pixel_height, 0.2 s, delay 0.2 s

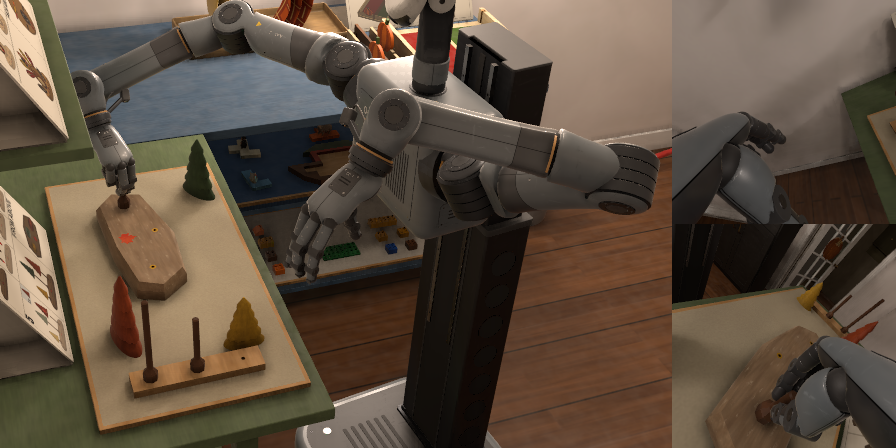R -395 1197 1725, 1 100 1, 59 0 -81, 1, tips 16 37 123, 24 56 124, 6 53 123, -14 43 57. L 31 880 1133, 0 100 0, 73 0 68, 96, tips 17 13 122, 29 -106 123, 6 -107 125, -18 -107 121. Camera 1297, 3 59 80, 100 -5 0

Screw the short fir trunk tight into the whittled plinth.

R121186100500594501499t504519493i499491497m500495498r500499501 L326247417500499500500
